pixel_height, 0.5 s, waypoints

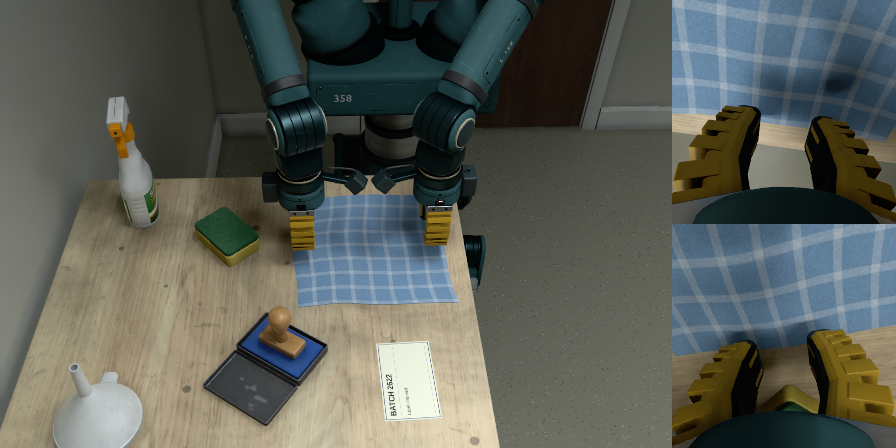R -65 817 823, 0 100 0, 3 0 -100, 36. L 137 818 830, 0 100 0, -3 0 100, 37. Camera 866, -1 70 71, 100 2 0

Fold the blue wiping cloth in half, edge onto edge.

R305242015501500500498 L432238015500500500498
